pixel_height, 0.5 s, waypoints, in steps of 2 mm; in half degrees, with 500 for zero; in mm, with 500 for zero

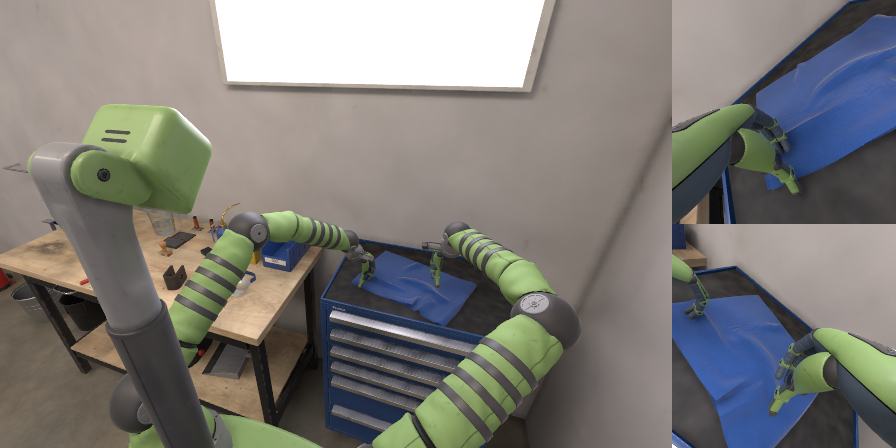R 346 688 862, -1 100 -8, 16 8 98, 32, tips 15 17 147, 23 64 144, 6 65 144. L 104 781 966, -2 100 -4, -56 -4 -82, 45, tips 15 -11 146, 23 -71 144, 6 -71 144. Camera 1761, 0 48 88, 100 1 0

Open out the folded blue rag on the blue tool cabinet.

R436278537500500500501t500499501i500500500m500500500 L363282487500500500491t500495500i500505501m500505501
